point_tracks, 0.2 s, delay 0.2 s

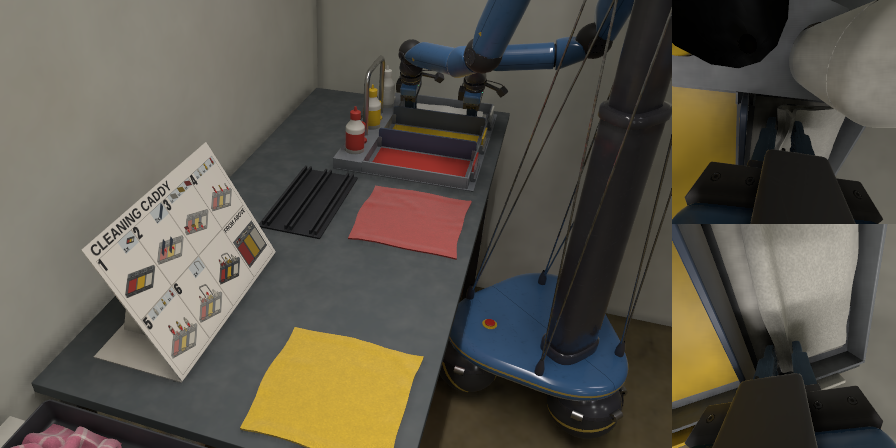R 433 -335 2029, 8 67 74, 30 -72 62, 24. L 247 -371 2082, 9 67 74, 30 -73 62, 24. Base. Camera 1708, 0 -83 -56
0: (473.4, 87.2, 1.940)
1: (469.2, 122.5, 2.015)
2: (471.5, 113.9, 2.042)
10: (410.2, 79.5, 1.993)
11: (411.7, 105.9, 2.095)
12: (408.7, 114.2, 2.068)
base: (0.000, 0.000, 0.000)

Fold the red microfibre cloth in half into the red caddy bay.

0: (473.7, 85.2, 1.936)
1: (469.4, 120.6, 2.011)
2: (471.8, 112.0, 2.039)
10: (410.6, 77.5, 1.989)
11: (412.1, 104.0, 2.092)
12: (409.1, 112.2, 2.065)
